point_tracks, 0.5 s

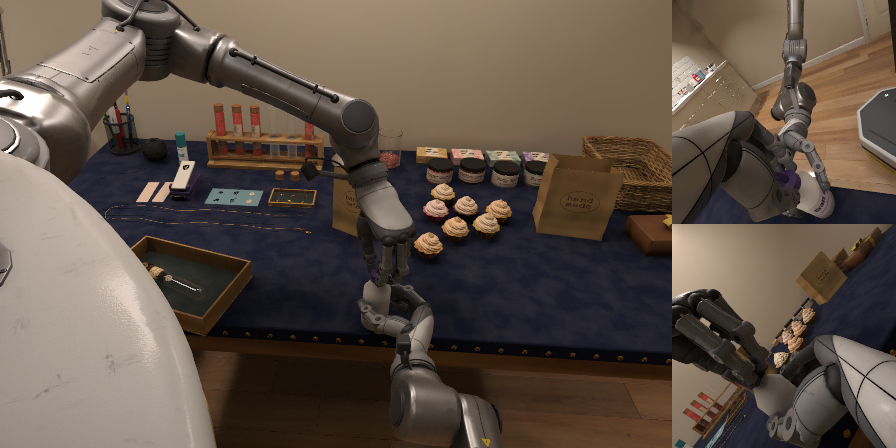R 69 126 861, -63 -36 69, 77 -33 54, 37, tips 14 23 134, 25 76 135, 7 77 135, -11 77 131. L 72 81 827, 0 86 51, -53 -43 73, 18, tips 15 -28 134, 26 -61 135, 7 -63 135, -11 -46 60. Camera 631, 2 -84 -55
0: (428.8, 332.7, 0.779)
1: (363.0, 303.9, 0.846)
2: (387.5, 290.2, 0.877)
3: (0.014, 0.023, 0.134)
4: (0.025, 0.076, 0.135)
5: (0.007, 0.077, 0.135)
6: (-0.011, 0.077, 0.131)
10: (382.3, 208.5, 0.766)
11: (372.4, 266.9, 0.841)
12: (386.2, 278.5, 0.813)
13: (0.015, -0.028, 0.134)
14: (0.026, -0.061, 0.135)
15: (0.007, -0.063, 0.135)
16: (-0.011, -0.046, 0.060)

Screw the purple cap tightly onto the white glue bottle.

0: (429.0, 332.5, 0.778)
1: (366.4, 301.8, 0.849)
2: (384.4, 291.6, 0.872)
3: (0.014, 0.054, 0.125)
4: (0.024, 0.059, 0.131)
5: (0.006, 0.068, 0.133)
6: (-0.010, 0.072, 0.130)
10: (382.6, 208.3, 0.766)
11: (376.2, 268.8, 0.836)
12: (379.7, 276.9, 0.817)
13: (0.007, -0.053, 0.126)
14: (0.023, -0.047, 0.130)
15: (0.007, -0.053, 0.131)
